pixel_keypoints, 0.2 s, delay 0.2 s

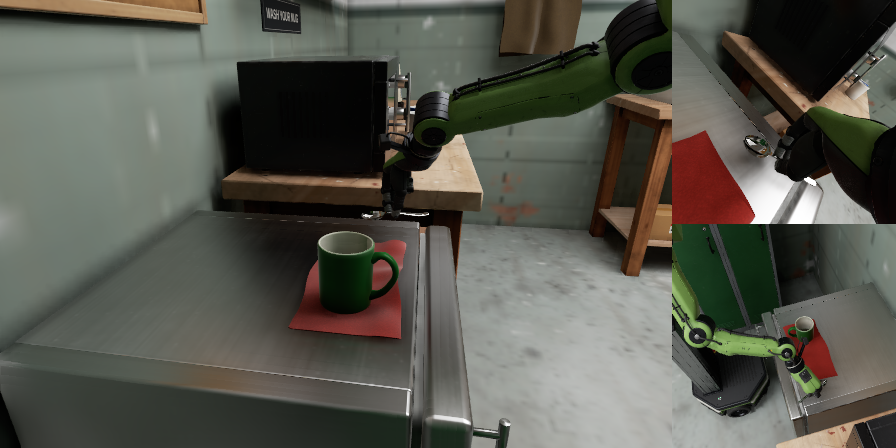R 114 -28 878, -4 92 40, -21 -40 89, 2, tips 15 38 123, 23 55 125, 7 55 125, -10 42 58. Camera 354, -2 -93 -37

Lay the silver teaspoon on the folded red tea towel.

R556389473552483477549478471t500504499i499498499m500498499r500500500
